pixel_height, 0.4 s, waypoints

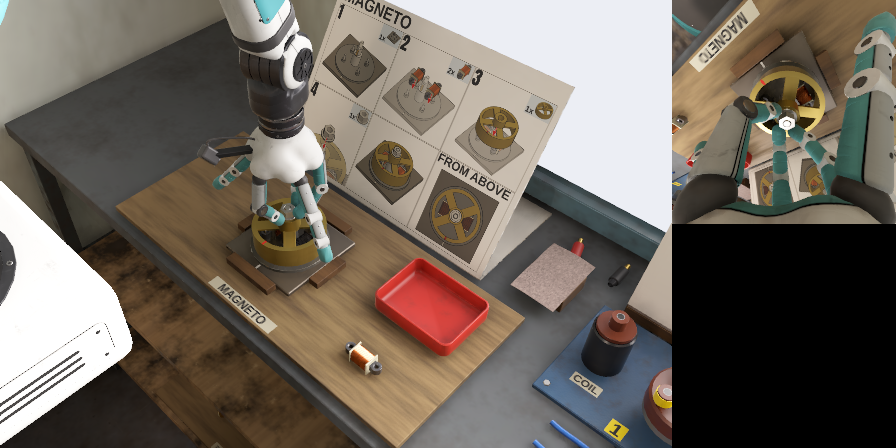R -76 722 743, 0 100 -1, 67 0 74, 19, tips 0 -19 146, 108 -35 134, 1 19 146, -13 6 144, -105 -34 135. Camera 817, -1 71 70, 100 1 0

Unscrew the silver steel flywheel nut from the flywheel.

R286208094500500500528t500490500i506499495m520506500r496519503l493498494
